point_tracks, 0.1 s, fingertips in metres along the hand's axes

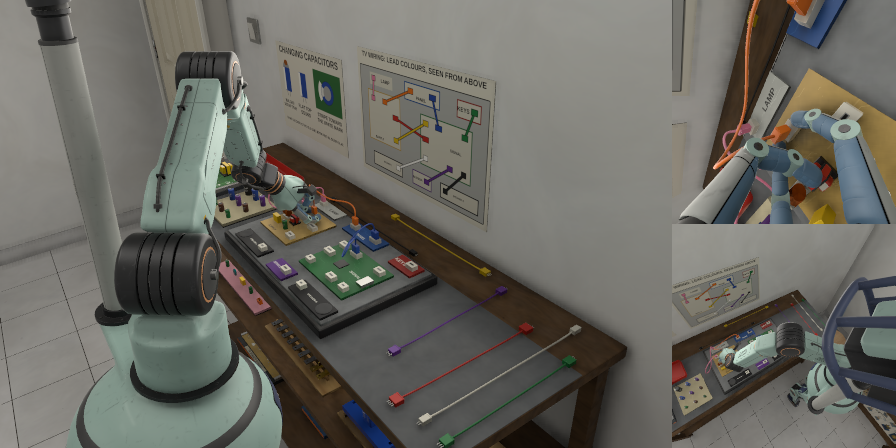R -61 -34 1504, 58 42 70, -62 79 4, 33, tips 0 28 102, 23 4 145, -21 5 146. Base. Camera 758, -8 -87 -49
0: (283.5, 189.7, 1.419)
1: (318.4, 202.5, 1.503)
2: (306.2, 218.1, 1.505)
3 thumb: (0.000, 0.028, 0.102)
4 index: (0.023, 0.004, 0.145)
5 middle: (-0.021, 0.005, 0.146)
base: (0.000, 0.000, 0.000)

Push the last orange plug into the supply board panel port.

0: (282.9, 188.1, 1.415)
1: (318.6, 200.3, 1.498)
2: (305.1, 217.4, 1.501)
4 index: (0.030, 0.014, 0.148)
5 middle: (-0.021, 0.005, 0.145)
